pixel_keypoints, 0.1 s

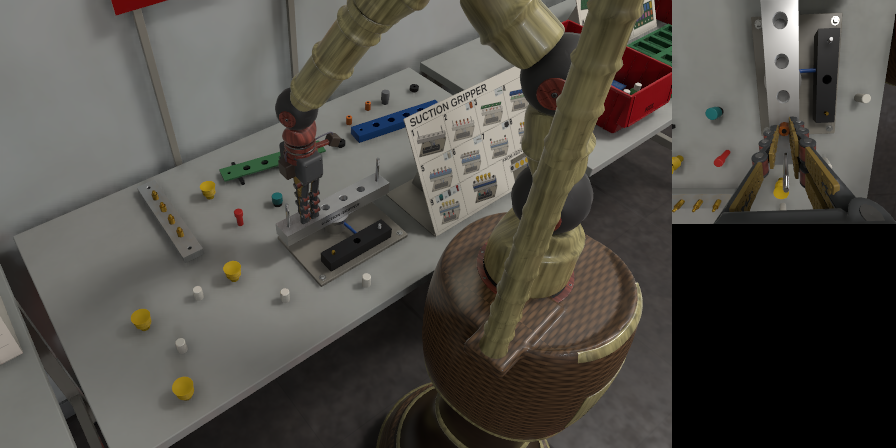R -69 -32 1274, 2 68 73, 60 58 -56, 16. Base. Camera 1018, -1 -69 -72

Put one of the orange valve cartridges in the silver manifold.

R466418500462468505476488496 B500500500
